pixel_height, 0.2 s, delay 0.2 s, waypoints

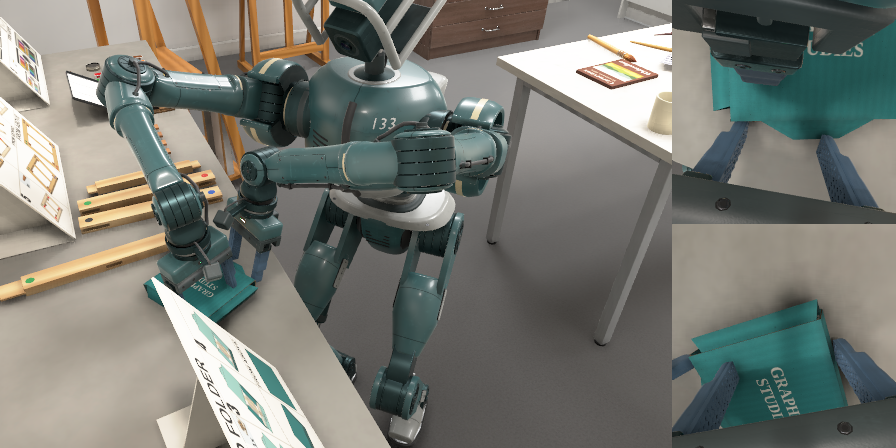R -219 726 756, 9 99 9, -67 13 -73, 89. L -167 730 848, -22 97 -9, -66 -8 75, 65. Base. Camera 761, 0 60 80, 100 0 0

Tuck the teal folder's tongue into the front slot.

R208297032500500500501 L243267025495495493500 B501500500
